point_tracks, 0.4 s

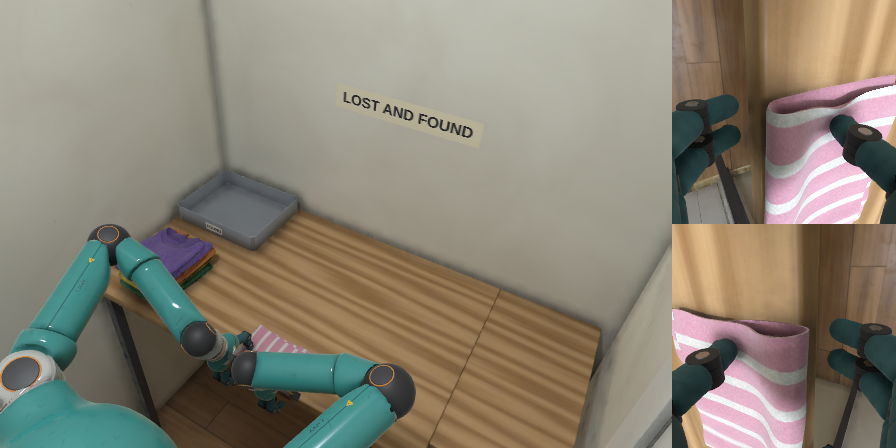R -122 387 1245, 21 42 88, -46 84 -29, 62, tips 0 -41 146, 12 38 147, -12 38 146. L -237 341 1296, 21 43 88, 47 -83 29, 61, tips 0 40 146, 12 -38 146, -12 -38 147. Base. Camera 1885, 4 -78 -63
0: (267.2, 377.5, 1.139)
1: (292.0, 369.6, 1.256)
2: (275.2, 401.7, 1.233)
3: (0.000, -0.041, 0.146)
4: (0.012, 0.038, 0.147)
5: (-0.012, 0.038, 0.146)
10: (220.1, 349.9, 1.191)
11: (248.2, 345.4, 1.308)
12: (231.1, 375.2, 1.284)
13: (0.000, 0.040, 0.146)
14: (0.012, -0.038, 0.146)
15: (-0.012, -0.038, 0.147)
base: (0.000, 0.000, 0.000)

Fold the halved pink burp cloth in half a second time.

0: (262.0, 388.5, 1.135)
1: (289.9, 372.4, 1.251)
2: (275.3, 404.3, 1.239)
3: (0.000, -0.039, 0.145)
4: (0.012, 0.039, 0.147)
10: (215.1, 360.4, 1.187)
11: (246.3, 347.6, 1.303)
12: (231.4, 378.0, 1.291)
15: (-0.012, -0.038, 0.146)
